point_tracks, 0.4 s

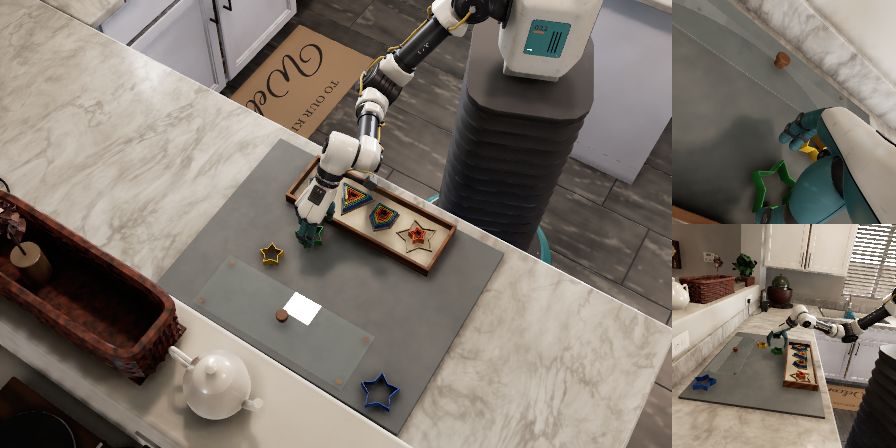R -41 12 1837, 0 52 85, -59 69 -42, 72, tips 15 4 124, 23 90 125, 6 90 125, -10 40 66, -21 39 60. Base. Camera 1642, 1 -53 -85
0: (317.1, 201.0, 1.735)
1: (329.2, 215.2, 1.857)
2: (306.6, 241.2, 1.818)
3: (0.015, 0.004, 0.124)
4: (0.023, 0.090, 0.125)
5: (0.006, 0.090, 0.125)
6: (-0.010, 0.040, 0.066)
7: (-0.021, 0.039, 0.060)
base: (0.000, 0.000, 0.000)

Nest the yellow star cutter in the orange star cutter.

0: (280.2, 212.6, 1.719)
1: (295.0, 226.7, 1.840)
2: (270.6, 252.4, 1.801)
